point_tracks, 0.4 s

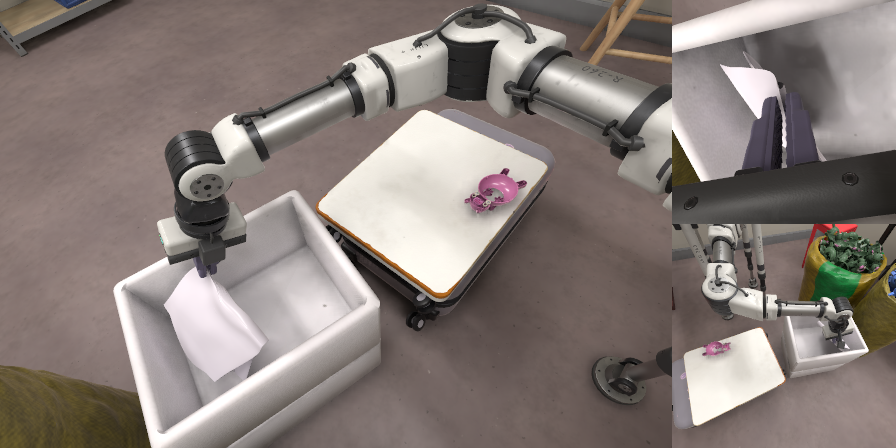R -213 72 581, -24 63 74, 83 -27 49, 6. Camera 897, -11 -56 -82
0: (202.5, 220.7, 0.492)
1: (197.8, 269.2, 0.575)
2: (213.5, 264.1, 0.587)

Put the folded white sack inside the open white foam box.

0: (220.9, 234.6, 0.531)
1: (214.9, 277.3, 0.615)
2: (230.1, 271.9, 0.628)
